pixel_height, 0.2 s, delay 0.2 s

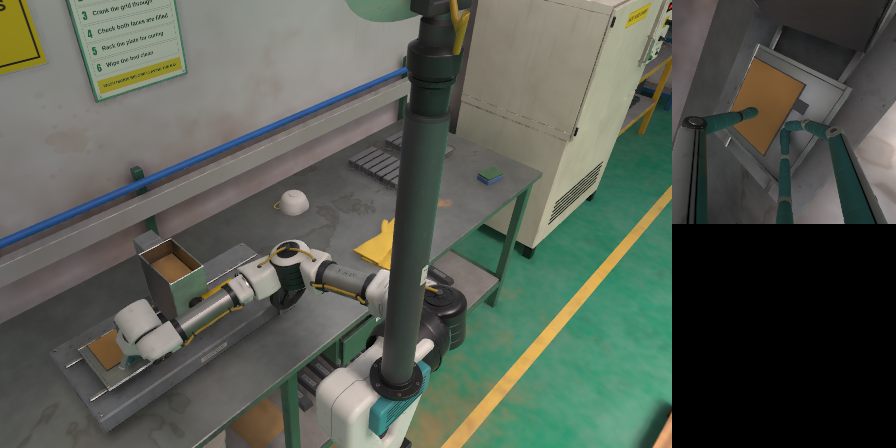R -522 1145 865, -35 87 35, 61 49 -62, 31, tips 0 -51 199, 6 5 200, -5 5 200. Base. Camera 1250, 1 63 78, 100 -1 0

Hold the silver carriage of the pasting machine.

R132354115500500500499t500500500i498501500m502501500
